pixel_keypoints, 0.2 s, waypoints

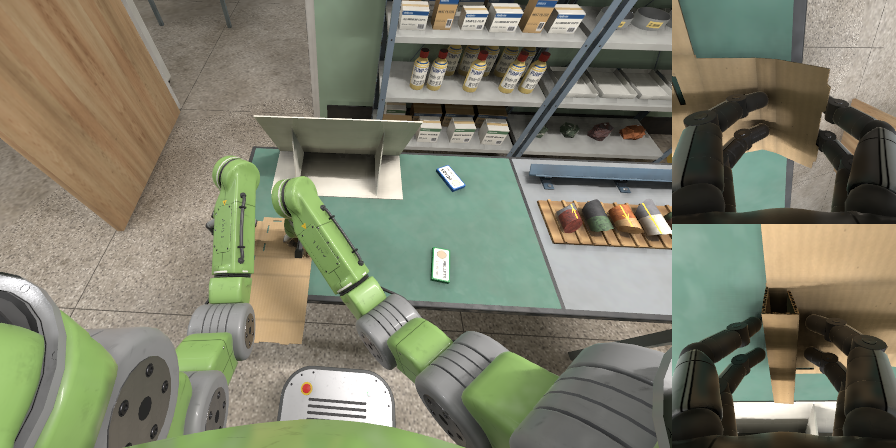R -79 43 814, 1 38 93, -100 -4 3, 42, tips 18 -29 147, 18 29 147, -18 29 147, -18 -29 147. L -291 24 816, -32 49 81, -95 -22 -24, 43, tips 18 36 146, 18 -23 145, -18 -23 145, -18 27 145. Base. Head 4 58. Camera 1595, 0 -53 -85

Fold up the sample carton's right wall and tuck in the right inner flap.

R466500509486525507457522509t500500500i500521502m500500500r500499500 L401478503384507499410516503t500501500i500496501m500496501r500503500 B500500500
